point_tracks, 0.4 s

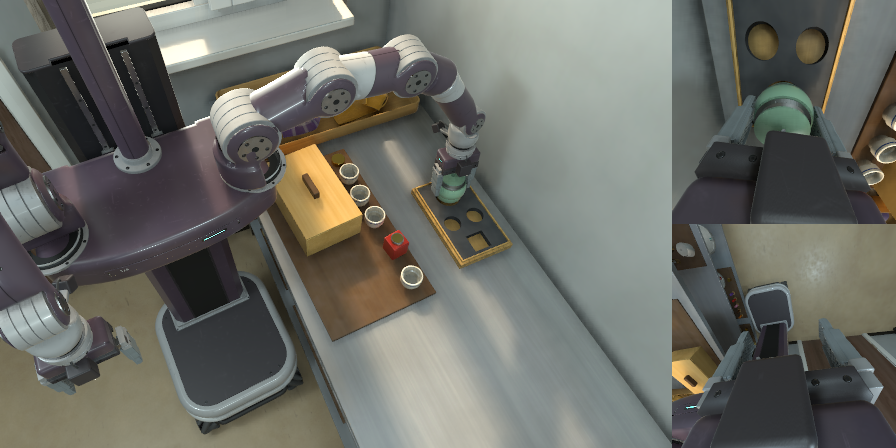R -368 228 784, -3 53 85, -88 38 -27, 94. L 300 -101 1297, 2 62 78, -95 25 -18, 78. Base. Camera 1107, 3 -53 -85
0: (68.9, 342.9, 0.683)
1: (137.2, 351.4, 0.799)
2: (64.1, 384.6, 0.769)
10: (458.1, 150.4, 1.203)
11: (432.9, 188.9, 1.288)
12: (467.0, 179.9, 1.306)
base: (0.000, 0.000, 0.000)

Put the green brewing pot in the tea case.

0: (68.6, 343.1, 0.682)
1: (137.0, 351.5, 0.799)
2: (63.9, 384.8, 0.769)
10: (457.5, 151.3, 1.208)
11: (434.2, 189.1, 1.294)
12: (464.6, 181.1, 1.310)
base: (0.000, 0.000, -0.001)
